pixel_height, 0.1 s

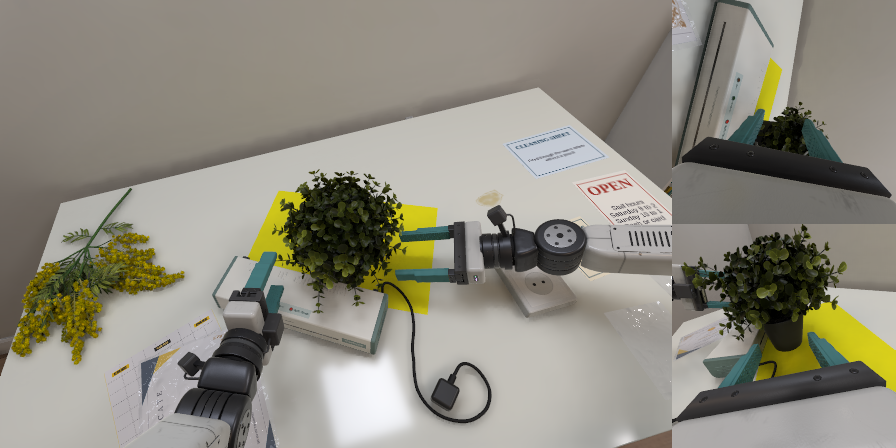R 73 597 395, -95 26 18, 19 0 98, 80. L -169 531 325, 8 31 95, 3 -95 31, 66. Camera 678, -8 77 63, 99 10 0

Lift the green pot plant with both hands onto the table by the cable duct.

R384253076500500500500 L274268142500500500500
